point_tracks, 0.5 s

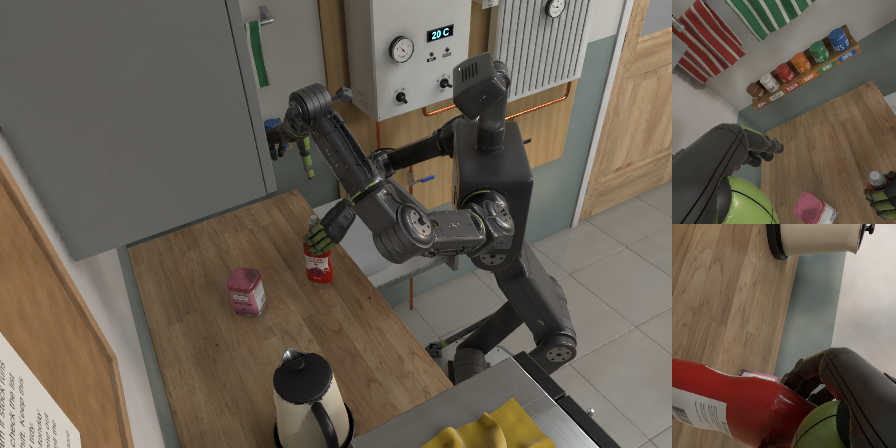R -54 53 1447, -71 43 56, -21 62 -75, 42, tips 17 18 124, 22 76 125, 4 73 125, -13 68 121, -28 71 109. L -94 -134 1168, 6 74 67, 66 48 -58, 96, tips 15 12 123, 21 -106 124, 4 -106 125, -13 -107 122, -28 -104 102. Base. Camera 2002, -9 -78 -62
0: (346.7, 223.4, 1.380)
1: (318.0, 234.9, 1.470)
2: (312.7, 249.5, 1.424)
3: (0.017, 0.018, 0.124)
4: (0.022, 0.076, 0.125)
5: (0.004, 0.073, 0.125)
6: (-0.013, 0.068, 0.121)
7: (-0.028, 0.071, 0.109)
10: (286.5, 115.8, 1.087)
11: (309.3, 174.0, 1.134)
12: (277.5, 152.7, 1.202)
13: (0.015, 0.012, 0.123)
14: (0.021, -0.106, 0.124)
15: (0.004, -0.106, 0.125)
16: (-0.013, -0.107, 0.122)
17: (-0.028, -0.104, 0.102)
base: (0.000, 0.000, 0.000)

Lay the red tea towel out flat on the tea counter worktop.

0: (323.8, 208.8, 1.415)
1: (297.3, 221.5, 1.503)
2: (292.0, 231.8, 1.468)
3: (0.018, 0.052, 0.115)
4: (0.021, 0.054, 0.120)
5: (0.004, 0.063, 0.122)
6: (-0.013, 0.066, 0.121)
10: (287.0, 115.5, 1.088)
11: (309.7, 173.7, 1.134)
12: (277.8, 152.4, 1.202)
